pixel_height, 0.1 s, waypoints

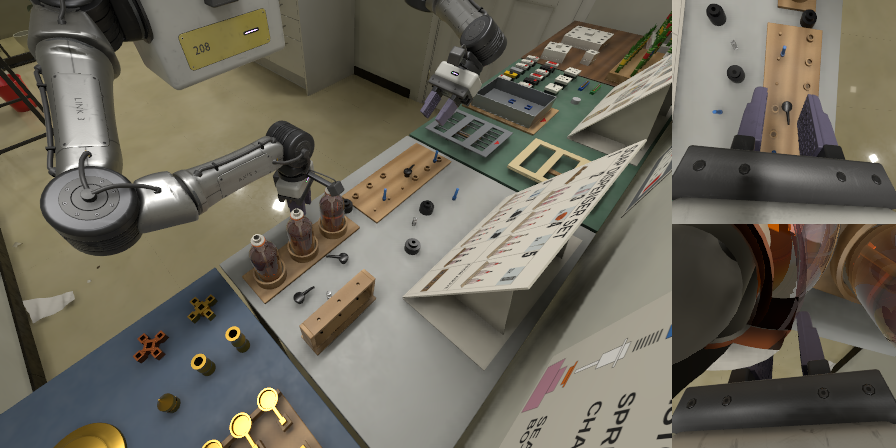R -103 540 497, 0 100 0, -29 0 -96, 26. L 215 402 643, -54 71 -45, -64 0 77, 32. Base. Camera 608, -3 78 63, 100 3 0

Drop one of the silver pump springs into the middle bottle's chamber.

R300207053500500499500 L434113206500499500500 B500500500
